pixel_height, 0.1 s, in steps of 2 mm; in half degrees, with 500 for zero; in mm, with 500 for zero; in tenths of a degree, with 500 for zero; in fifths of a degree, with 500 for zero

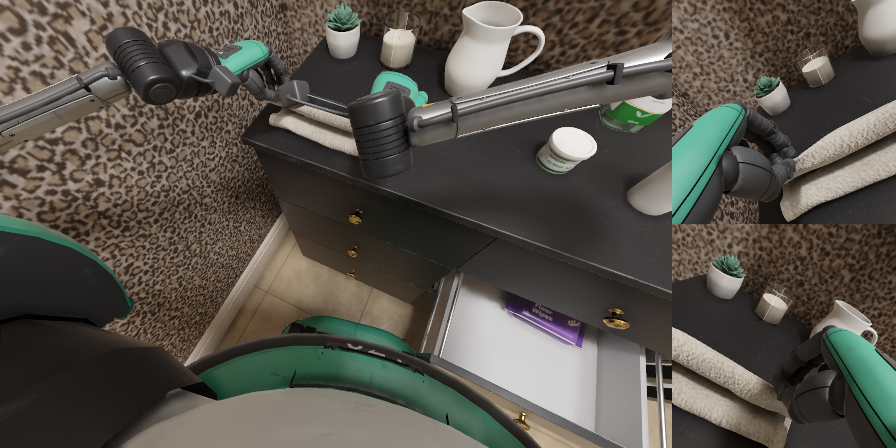R 58 317 351, -2 92 39, 39 -36 85, 0, tips 15 50 119, 20 56 125, 5 56 124, -12 51 121, -28 53 109. L -115 319 429, 32 91 24, -42 37 -83, 0, tips 16 -47 121, 21 -60 126, 4 -57 125, -13 -52 121, -28 -54 109. Base. Head 14 55. Camera 1249, -3 89 44, 100 4 0

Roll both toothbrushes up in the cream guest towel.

R372130463505500497500t503515492i499486494m500493497r500500500l500500500 L278103462506501497500t502481490i499517493m500508497r500500500l500500500 B500500500 E499499
